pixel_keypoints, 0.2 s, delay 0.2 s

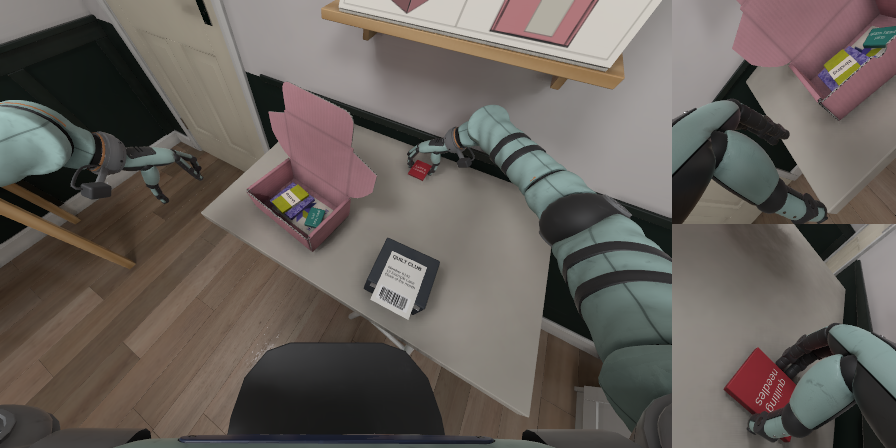R 258 -173 688, 0 51 86, -83 -49 28, 48, tips 13 6 104, 18 67 105, 3 67 105. L -326 -81 474, 0 51 86, -58 70 -42, 70, tips 13 3 104, 17 -78 107, 3 -82 105. Base. Head 0 47. Camera 1276, 0 -51 -86

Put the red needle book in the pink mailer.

R598361487592417492575407486t500505500i500498500m500499500 L304371501329460503363424498t500500500i501496498m500500500 B500500500 E501500
